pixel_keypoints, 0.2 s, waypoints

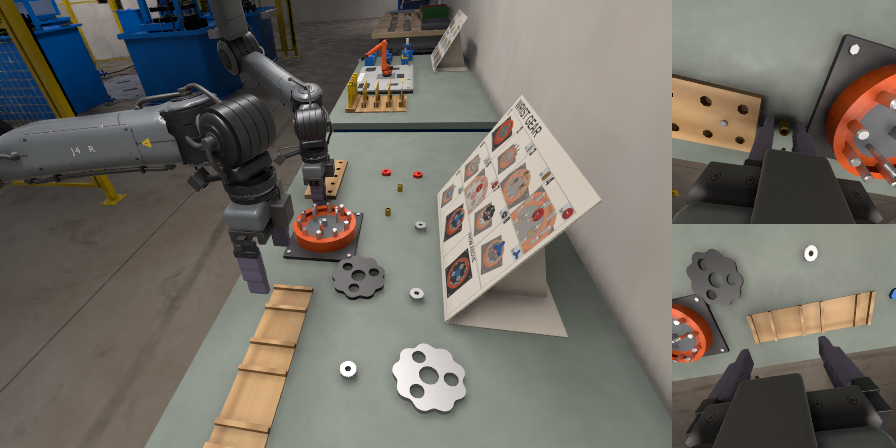R -101 57 525, 7 80 59, -18 60 -78, 94. L -43 -64 909, 7 80 60, -12 60 -79, 29. Base. Camera 506, -7 -80 -59

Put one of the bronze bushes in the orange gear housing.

R418454500 L478402500483466513483460488 B500500500
